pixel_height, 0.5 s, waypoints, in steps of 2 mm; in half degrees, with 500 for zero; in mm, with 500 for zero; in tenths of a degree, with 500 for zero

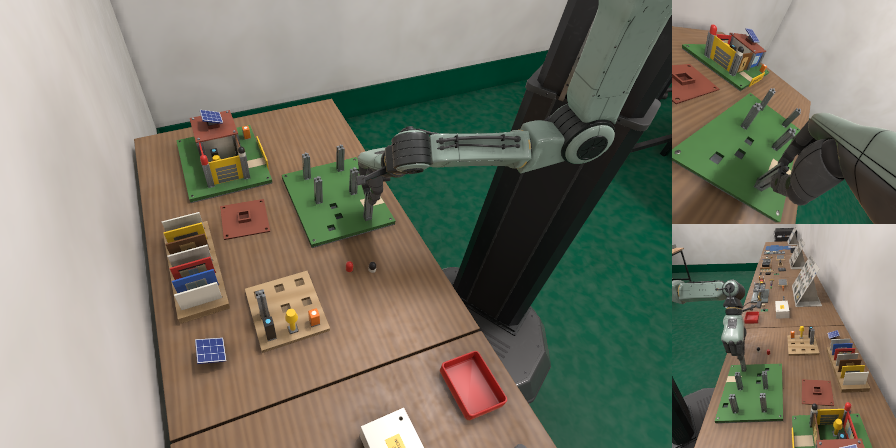R 92 773 776, 0 100 1, -32 -1 95, 3, tips 20 40 148, 21 71 150, 8 54 76, -13 51 68. Base. Camera 1675, 1 75 66, 100 -1 0

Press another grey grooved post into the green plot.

R369195448500500500497t502515495i502486495m500499500r500499500 B500500500
